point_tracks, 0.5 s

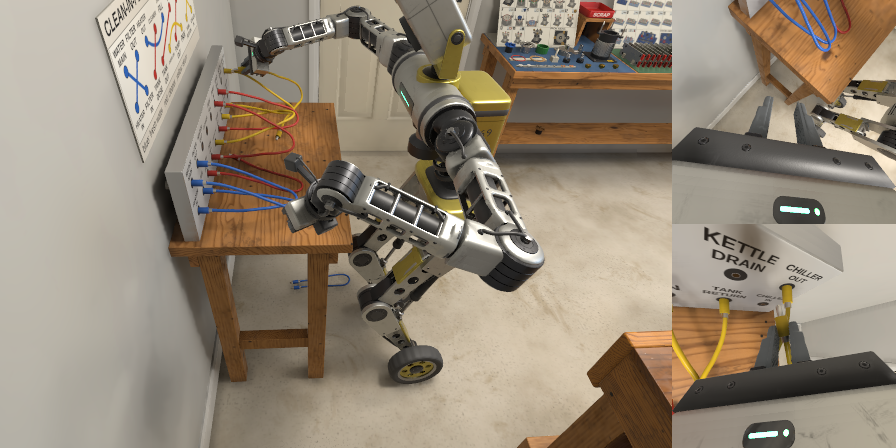R -313 -536 1462, -61 10 78, -10 -99 4, 16. L -67 -4 838, -35 27 90, 83 -36 43, 31. Base. Camera 1590, 4 -73 -69
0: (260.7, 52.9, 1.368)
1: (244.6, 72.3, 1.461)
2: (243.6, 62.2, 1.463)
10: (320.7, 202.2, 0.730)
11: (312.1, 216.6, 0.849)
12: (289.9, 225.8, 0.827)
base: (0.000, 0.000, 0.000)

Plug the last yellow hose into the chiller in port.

0: (255.3, 82.7, 1.429)
1: (241.5, 94.5, 1.528)
2: (241.4, 88.8, 1.528)
10: (320.9, 202.1, 0.730)
11: (312.2, 216.5, 0.849)
12: (290.1, 225.7, 0.827)
